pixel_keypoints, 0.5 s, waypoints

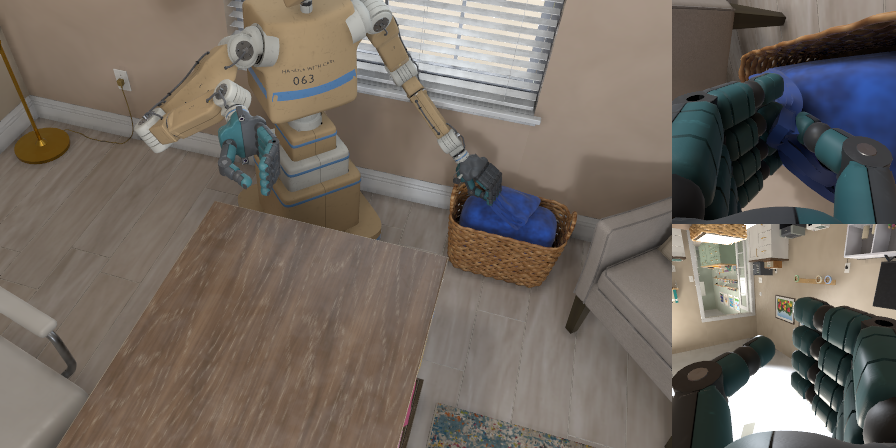R -185 -109 1467, 28 79 -55, 96 -21 20, 17, tips 0 -23 180, 43 20 184, 14 20 184, -14 20 184, -43 20 184. L 599 -114 2488, 63 75 19, -56 27 78, 3, tips 0 18 179, 43 -11 183, 14 -11 183, -14 -11 183, -43 -11 183. Camera 2145, 0 -68 -73

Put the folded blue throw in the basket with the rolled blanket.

R408372500409430500427424500t500499500i500499500m500500500r500501500l500499500 L632418502649455500651453503t500488495i500505498m500505498r500505498l500505498
